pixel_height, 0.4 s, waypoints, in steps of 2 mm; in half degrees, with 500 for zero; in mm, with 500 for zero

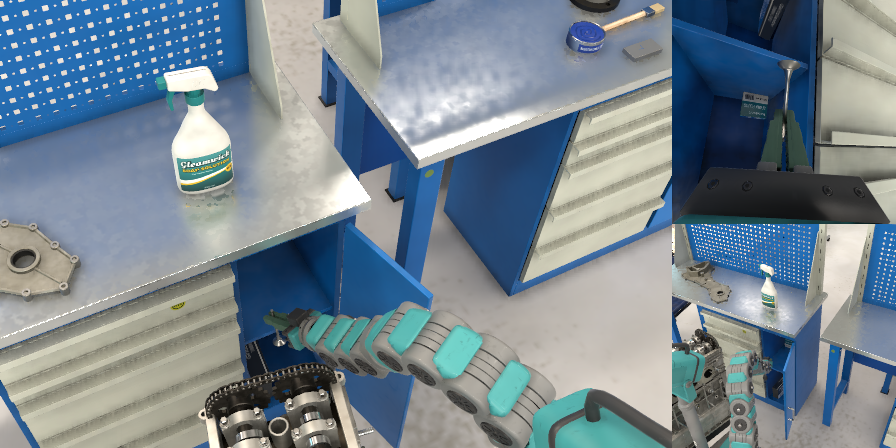R -85 1490 941, -61 56 57, -68 0 -73, 4. Camera 2029, 3 78 63, 100 -3 0

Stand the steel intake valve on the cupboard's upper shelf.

R249301259515503516496
